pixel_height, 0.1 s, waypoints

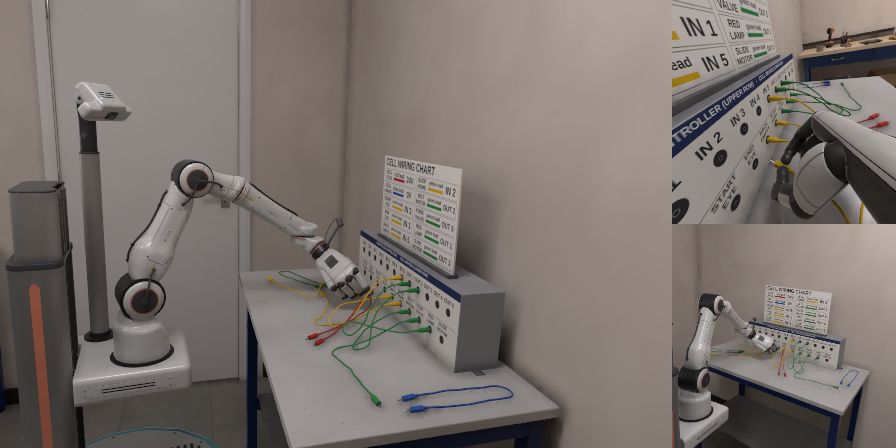R 128 526 1491, 67 72 19, 26 1 -97, 0, tips 25 53 155, 26 78 156, 9 64 88, -14 62 79, -31 59 72. Base. Camera 573, 1 20 98, 100 -4 0

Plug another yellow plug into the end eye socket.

R369293046500500500500t503510495i501493497m500500499r499500499l501501500 B500500500
